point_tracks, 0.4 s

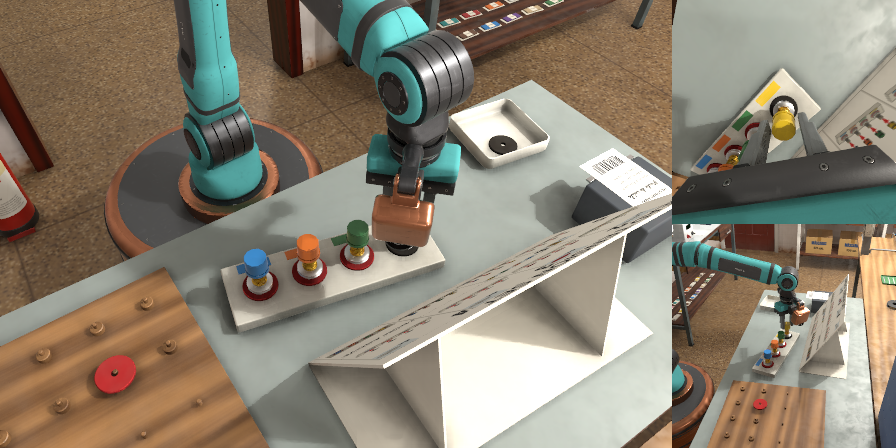R 98 -13 768, 1 65 76, 98 15 -15, 39. Camera 664, -1 -65 -76
0: (413.6, 149.2, 0.676)
1: (384.5, 210.5, 0.772)
2: (426.6, 216.9, 0.764)

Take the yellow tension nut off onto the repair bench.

0: (412.7, 149.6, 0.676)
1: (395.0, 200.0, 0.785)
2: (414.6, 229.2, 0.750)
